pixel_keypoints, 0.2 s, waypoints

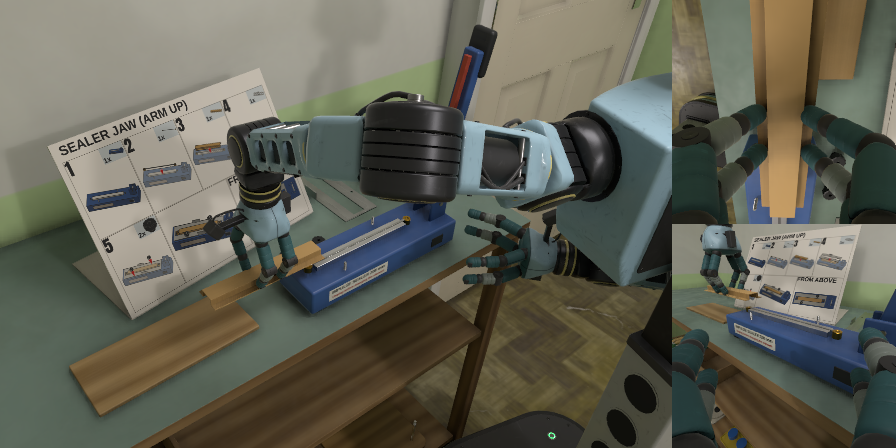R 234 37 1048, -98 -13 13, 18 -60 77, 112, tips 19 -66 131, 19 66 131, -19 66 131, -19 -66 131. L -114 69 963, -4 79 61, -63 -49 60, 25, tips 19 20 130, 19 -21 131, -19 -22 131, -19 23 131. Base. Camera 757, 4 -79 -62

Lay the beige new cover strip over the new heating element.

R707545500635569500636496500t500500500i500500500m500500500r500500500 L445458519441543513452557523t500490497i500520492m500519493r500480492 B500500500
